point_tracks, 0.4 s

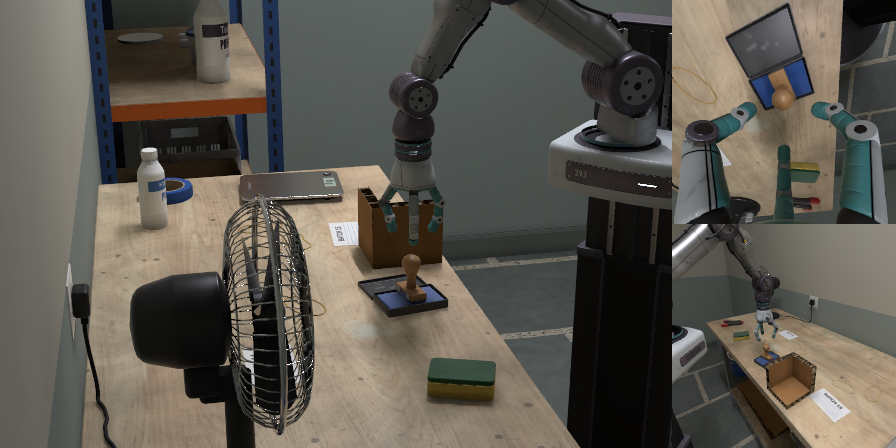R 127 10 1850, 2 94 35, 85 17 -50, 61, tips 0 -37 123, 32 19 123, -32 19 123. Camera 1697, -2 -94 -35
0: (412.1, 159.3, 1.808)
1: (390.2, 224.6, 1.871)
2: (433.7, 233.1, 1.830)
3: (0.000, -0.037, 0.123)
4: (0.032, 0.019, 0.123)
5: (-0.032, 0.019, 0.123)

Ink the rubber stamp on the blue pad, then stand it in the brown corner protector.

0: (411.2, 178.5, 1.824)
1: (389.7, 242.5, 1.886)
2: (432.5, 251.4, 1.845)
